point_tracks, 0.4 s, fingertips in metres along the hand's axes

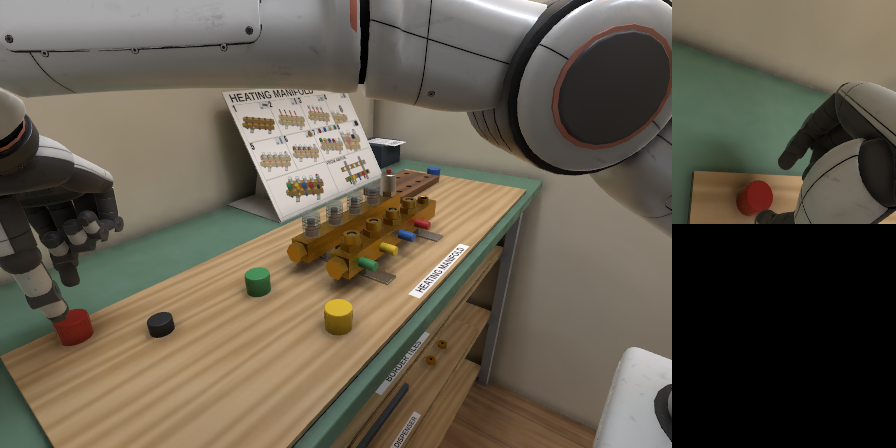R -326 76 435, 3 91 41, -39 -37 84, 30, tips 21 31 176, 21 103 178, 9 62 106, -14 57 93, -30 56 85. Base. Camera 321, -2 -91 -41
0: (21.3, 191.2, 0.386)
1: (55.3, 298.0, 0.414)
2: (65.5, 276.1, 0.457)
3 thumb: (0.021, 0.031, 0.176)
4 index: (0.021, 0.103, 0.178)
5 middle: (0.009, 0.062, 0.106)
6 ring: (-0.014, 0.057, 0.093)
7 little: (-0.030, 0.056, 0.085)
base: (0.000, 0.000, 0.000)

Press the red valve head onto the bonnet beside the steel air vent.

0: (24.5, 195.6, 0.389)
1: (55.1, 302.1, 0.416)
2: (65.4, 280.1, 0.458)
3 thumb: (0.021, 0.030, 0.176)
4 index: (0.021, 0.102, 0.178)
5 middle: (0.009, 0.061, 0.105)
7 little: (-0.030, 0.056, 0.084)
